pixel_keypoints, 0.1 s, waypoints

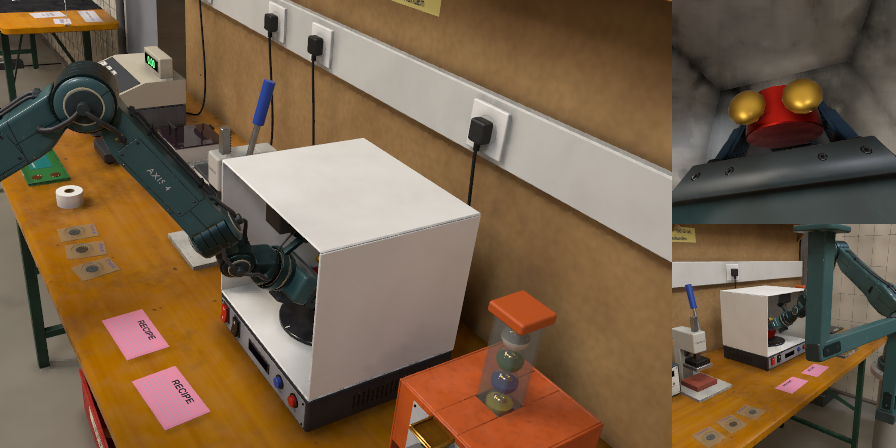R -3 112 1193, 68 30 67, 52 44 -73, 83. Camera 798, 8 -88 -48

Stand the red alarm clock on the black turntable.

R446572502483579499512620505
